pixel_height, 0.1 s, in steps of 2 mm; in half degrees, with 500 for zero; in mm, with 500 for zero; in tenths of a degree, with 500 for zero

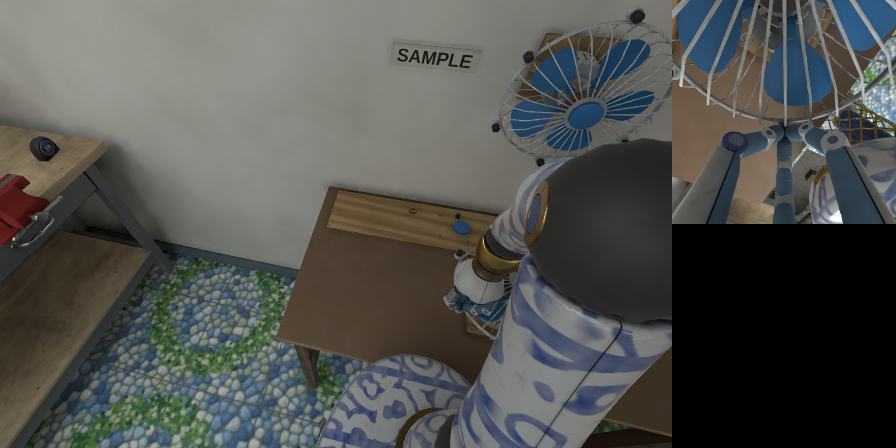R 277 633 287, 2 100 1, -25 2 -97, 5, tips 0 -9 146, 9 6 146, -10 6 146. Base. Camera 1548, 0 78 63, 100 0 0

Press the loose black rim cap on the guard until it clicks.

R464297466501496500500t500499500i501500500m500500500 B500500500
